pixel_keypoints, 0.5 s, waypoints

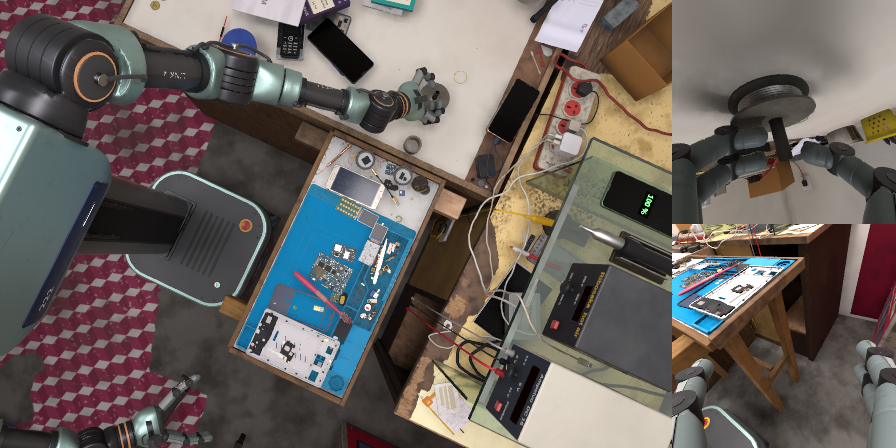R -326 441 1098, 84 -17 51, 15 99 8, 126, tips 0 -75 146, 12 74 147, -12 74 147. L 249 -323 1136, 69 -35 63, -24 -94 -25, 26, tips 0 22 129, 12 -21 131, -12 -21 131. Camera 1912, 0 -6 -100

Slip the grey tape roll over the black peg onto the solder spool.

R311802499358729499369816499 L574317459596281465605323468t500513504i500486503m500487503
